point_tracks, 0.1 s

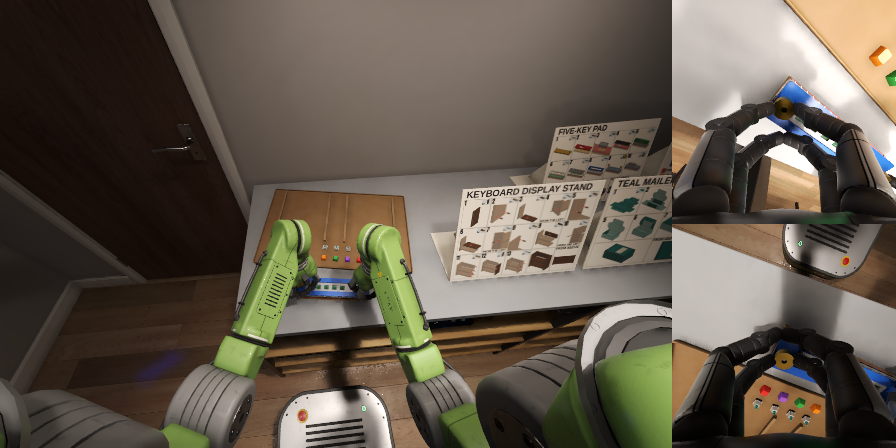R 93 194 744, 0 61 79, -91 33 -25, 0, tips 18 -8 143, 18 4 142, -18 17 146, -18 -17 146. L -98 185 750, 0 61 79, 83 -45 35, 17, tips 18 16 146, 18 -17 146, -18 -6 142, -18 5 142. Base. Head -6 52. Camera 763, 0 -61 -79
0: (371.4, 270.8, 0.649)
1: (369.9, 288.6, 0.747)
2: (363.9, 291.3, 0.742)
3: (0.018, -0.008, 0.143)
4: (0.018, 0.004, 0.142)
5: (-0.018, 0.017, 0.146)
6: (-0.018, -0.017, 0.146)
10: (296.7, 266.6, 0.655)
11: (307.0, 283.0, 0.756)
12: (296.0, 289.7, 0.743)
13: (0.018, 0.016, 0.146)
14: (0.018, -0.017, 0.146)
15: (-0.018, -0.006, 0.142)
16: (-0.018, 0.005, 0.142)
base: (0.000, 0.000, 0.000)
head: (-0.096, 0.909)

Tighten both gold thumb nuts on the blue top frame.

0: (368.5, 271.3, 0.648)
1: (367.6, 290.6, 0.742)
2: (360.6, 290.3, 0.743)
3: (0.018, -0.004, 0.141)
4: (0.018, -0.001, 0.140)
5: (-0.018, -0.001, 0.139)
6: (-0.018, 0.002, 0.138)
10: (296.8, 266.7, 0.655)
11: (304.9, 284.4, 0.754)
12: (298.4, 288.3, 0.746)
13: (0.018, 0.000, 0.139)
14: (0.018, 0.007, 0.135)
15: (-0.018, 0.006, 0.136)
16: (-0.018, -0.006, 0.136)
head: (-0.097, 0.908)
